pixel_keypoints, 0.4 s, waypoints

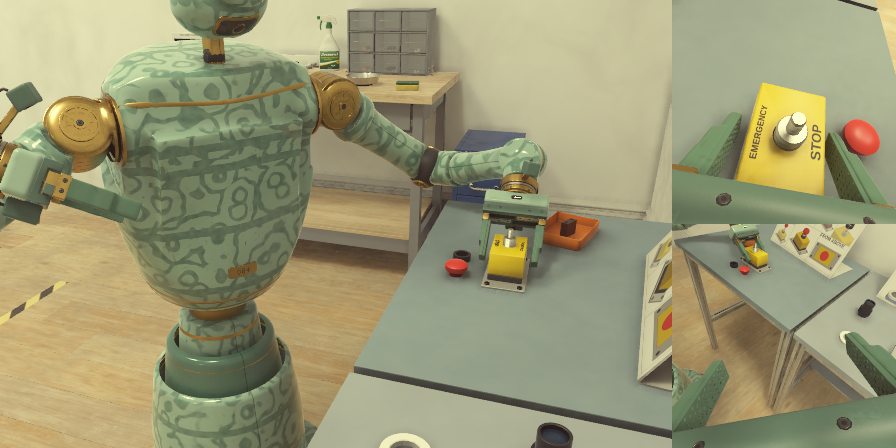R -248 -16 699, 85 32 41, 44 -2 -90, 110. L 303 55 1064, -26 85 -45, -94 -12 32, 78. Base. Camera 1345, -2 -93 -38

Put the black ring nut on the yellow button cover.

R175423500 L681417480643498482701508482 B500500500
